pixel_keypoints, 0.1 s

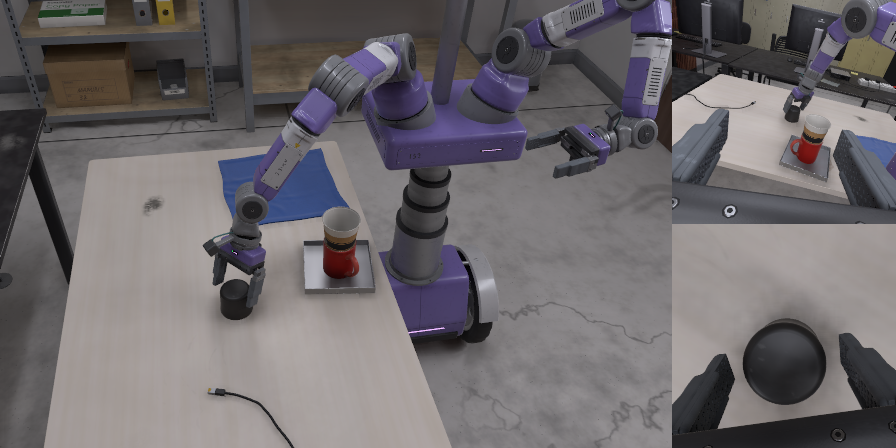R -228 149 1370, -23 87 44, -80 -42 43, 94. L 443 -142 1282, -94 26 -21, -33 -64 70, 94. Camera 1084, 5 -75 -66

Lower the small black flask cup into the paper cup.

R408530501413610505385584496 L755379500
